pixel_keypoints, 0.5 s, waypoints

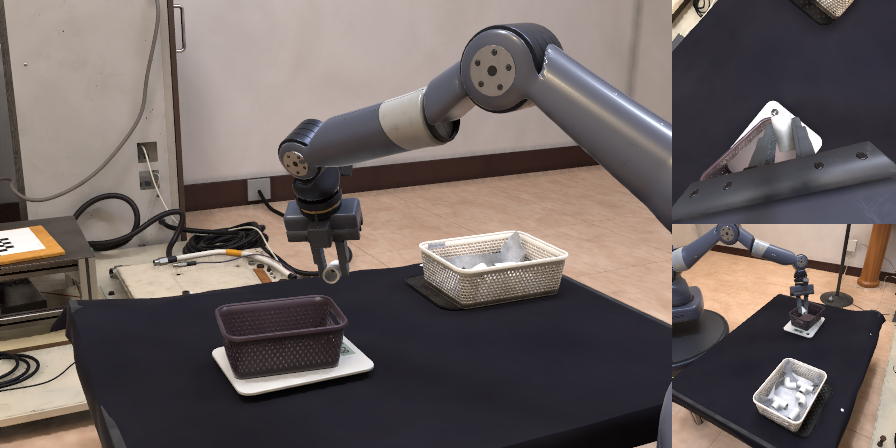R -4 70 1294, 16 79 60, 98 -4 -21, 24. Camera 577, 0 -96 -28

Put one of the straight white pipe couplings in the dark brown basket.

R437541479453629478465629479
